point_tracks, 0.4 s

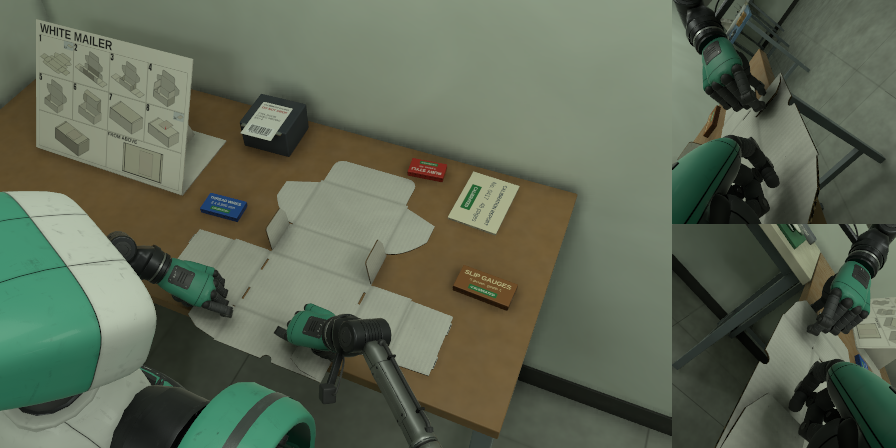R -48 227 1242, 4 42 91, -91 -36 21, 27, tips 16 18 107, 16 76 108, 6 44 74, -10 40 66, -21 39 60. L -234 167 1305, 28 49 83, -89 -18 41, 28, tips 17 -17 107, 16 -76 108, 6 -43 74, -10 -40 66, -22 -39 60. Base. Camera 1094, -6 -65 -76
0: (302.9, 329.5, 1.132)
1: (320.4, 352.7, 1.237)
2: (297.0, 342.3, 1.246)
3: (0.016, 0.018, 0.107)
4: (0.016, 0.076, 0.108)
5: (0.006, 0.044, 0.074)
6: (-0.010, 0.040, 0.066)
7: (-0.021, 0.039, 0.060)
10: (183.2, 284.3, 1.206)
11: (202.2, 307.4, 1.315)
12: (222.9, 313.3, 1.295)
13: (0.017, -0.017, 0.107)
14: (0.016, -0.076, 0.108)
15: (0.006, -0.043, 0.074)
16: (-0.010, -0.040, 0.066)
17: (-0.022, -0.039, 0.060)
base: (0.000, 0.000, 0.000)

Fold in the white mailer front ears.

0: (304.5, 331.3, 1.136)
1: (322.6, 354.9, 1.240)
2: (297.0, 343.5, 1.250)
3: (0.017, 0.012, 0.107)
5: (0.006, 0.043, 0.075)
7: (-0.021, 0.039, 0.059)
10: (186.3, 282.6, 1.197)
11: (205.1, 306.1, 1.306)
12: (225.9, 312.0, 1.286)
14: (0.016, -0.076, 0.107)
15: (0.006, -0.044, 0.074)
17: (-0.021, -0.039, 0.060)
